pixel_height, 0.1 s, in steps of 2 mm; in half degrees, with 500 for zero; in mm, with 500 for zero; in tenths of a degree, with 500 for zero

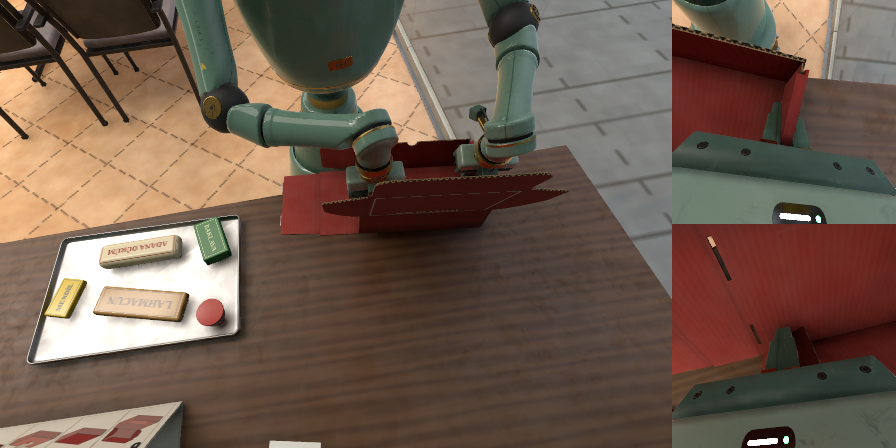R 59 656 412, 9 99 -13, 100 -9 3, 0. L 274 654 507, -1 93 36, 100 0 3, 9. Base. Camera 1482, -4 86 50, 100 5 0

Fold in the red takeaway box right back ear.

R376210413501500500500 L467172411505500500493 B500500500
